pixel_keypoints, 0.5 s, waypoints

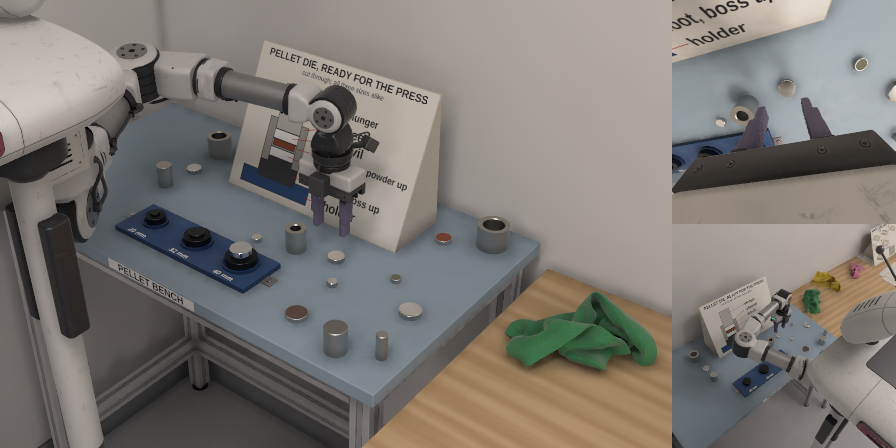R -8 -1 1700, -1 84 55, 79 34 -51, 47. Base. Camera 992, 0 -84 -54

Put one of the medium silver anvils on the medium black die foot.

R500456519485530519515550519 B500500500
